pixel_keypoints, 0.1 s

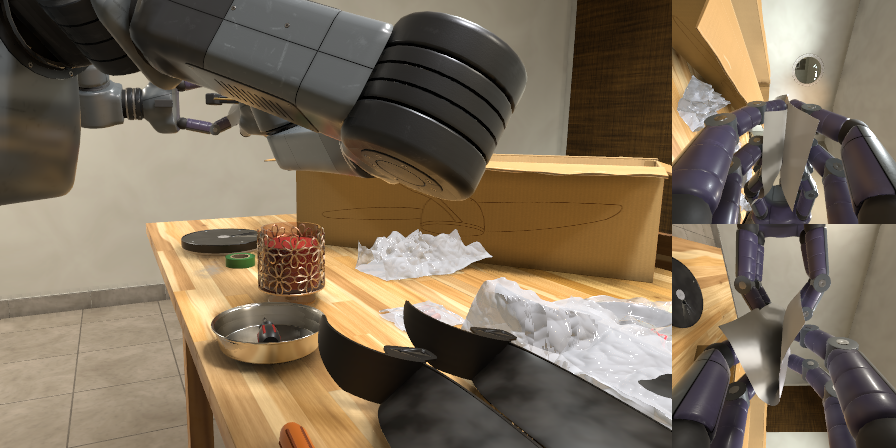R -152 -225 1035, -26 -17 95, 0 -98 -18, 0, tips 22 -12 177, 22 7 178, -22 11 177, -22 -8 178. L -193 -235 1090, 96 -5 26, 0 -98 -18, 0, tips 22 12 175, 22 -7 174, -22 -10 174, -22 9 174. Camera 296, 0 -98 -18

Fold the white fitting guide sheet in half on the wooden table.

R427316500418328500418312500t500523489i500467482m500471484r500531483 L339320500402313500402329500t500489495i500515493m500518492r500481491
